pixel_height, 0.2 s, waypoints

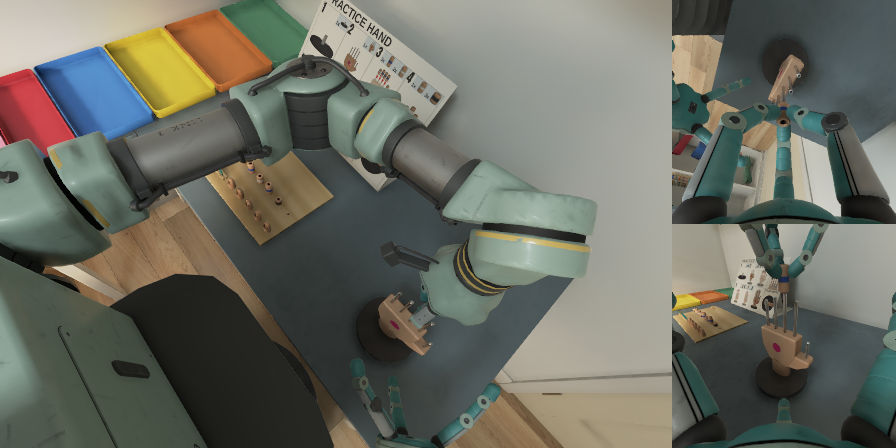R 180 527 32, 16 0 99, 85 50 -14, 142, tips 0 -109 127, 96 55 129, -96 55 129. L 190 453 114, 2 100 -1, -19 1 98, 11, tips 0 12 146, 11 -7 146, -13 -8 146. Base. Camera 690, 10 88 46, 99 -11 0

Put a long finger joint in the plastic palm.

R412368164500500500500t500500500i500500500m500500500 L430305238500500500489t499490496i490504495m514510491 B500500500
